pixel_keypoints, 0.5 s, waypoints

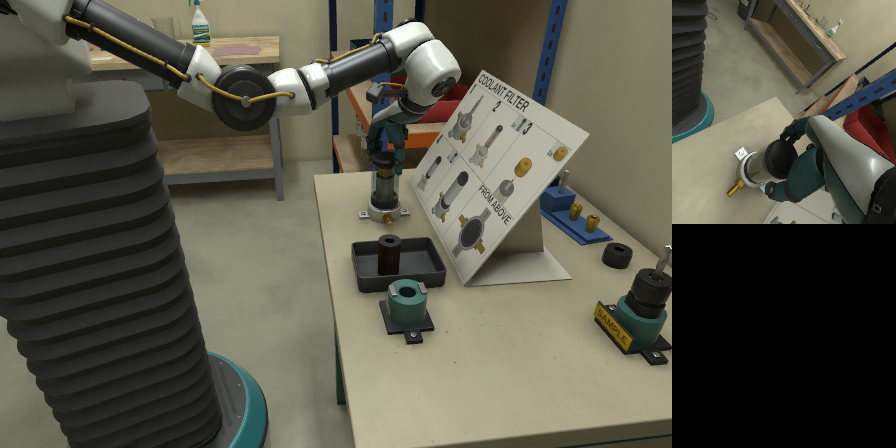R 104 -129 914, 2 86 52, -46 -45 77, 67, tips 15 6 124, 24 87 125, 6 88 126, -10 40 66, -22 39 59. Base. Camera 491, -2 -86 -52

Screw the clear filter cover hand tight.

R551319499556414508541397491t500512500i500488500m500488500l500500500
